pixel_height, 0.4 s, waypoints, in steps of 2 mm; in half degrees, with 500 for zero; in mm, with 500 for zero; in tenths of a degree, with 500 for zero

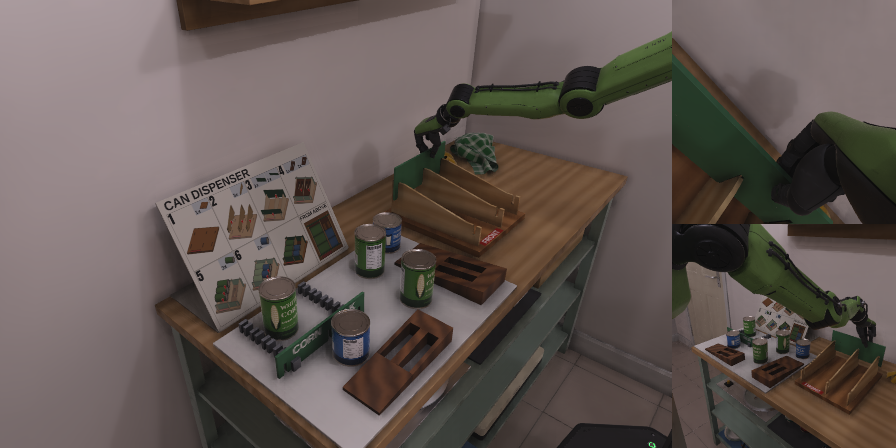R 260 584 1358, 18 95 24, -75 -3 67, 1, tips 14 38 124, 23 53 125, 5 53 124, -10 38 59. Base. Camera 1541, -1 52 86, 100 2 0

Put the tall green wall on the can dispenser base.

R428155475500500500499t502520492i498489495m500492496r500500500 B500500500
